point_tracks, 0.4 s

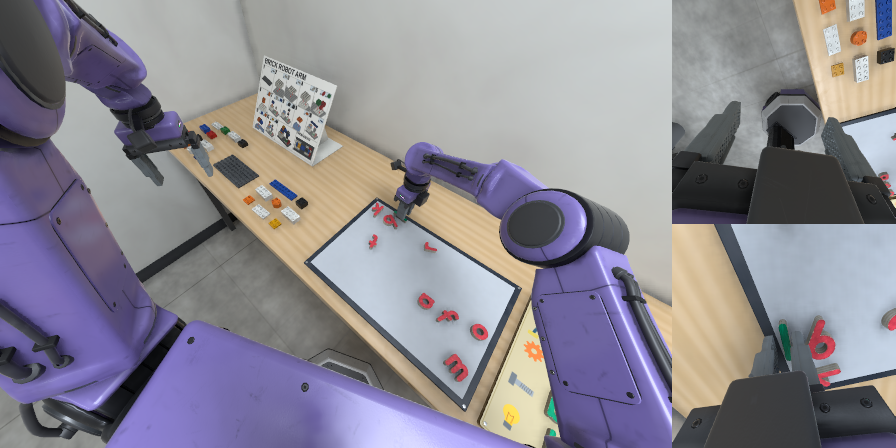R 221 -37 728, 0 59 81, -77 52 -37, 19. L -337 -112 495, 0 59 81, 96 -23 17, 94. Base. Camera 603, 0 -59 -81
0: (413.4, 184.7, 0.631)
1: (406.9, 208.6, 0.736)
2: (399.1, 214.6, 0.721)
10: (145.4, 120.4, 0.398)
11: (209.7, 167.4, 0.505)
12: (154.4, 177.5, 0.486)
base: (0.000, 0.000, 0.000)

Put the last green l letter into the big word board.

0: (411.6, 188.6, 0.643)
1: (405.5, 211.5, 0.747)
2: (397.7, 217.4, 0.733)
10: (145.4, 120.4, 0.398)
11: (209.8, 167.5, 0.505)
12: (154.4, 177.5, 0.486)
